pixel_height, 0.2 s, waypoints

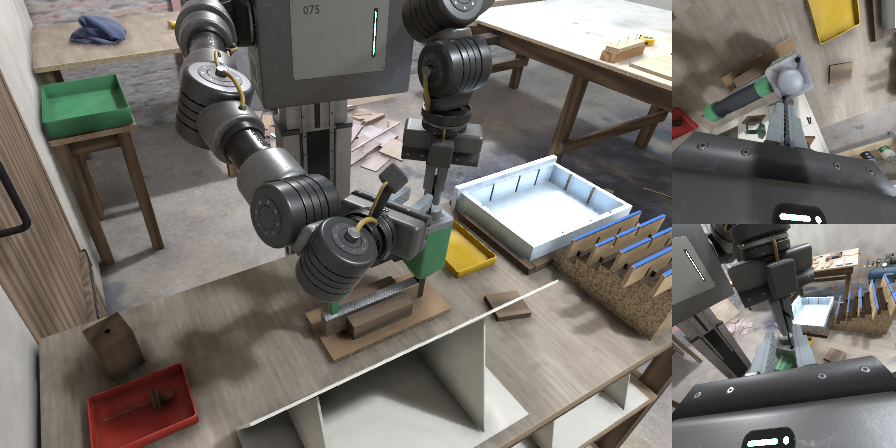R 116 378 545, 55 17 82, 83 0 -56, 24. L 157 415 608, 0 100 0, 98 0 -20, 3. Base. Camera 687, 0 61 79, 100 -1 0

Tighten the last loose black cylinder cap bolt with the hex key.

R413198308 L431195271500452500497 B500500500
